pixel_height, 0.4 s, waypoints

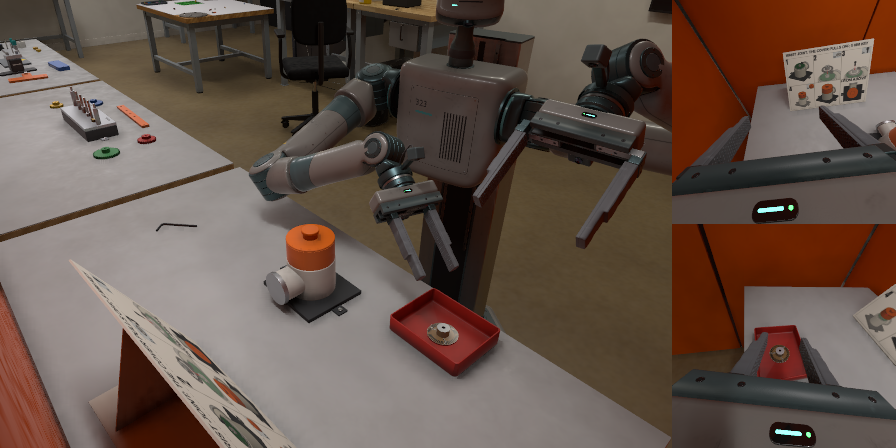R 182 536 719, 34 55 -76, -91 0 -41, 60. L 247 316 539, -61 54 -58, -69 0 72, 128. Base. Camera 665, 0 52 85, 100 0 0

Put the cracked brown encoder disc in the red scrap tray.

R434263136500500500500 L529213348 B500500500
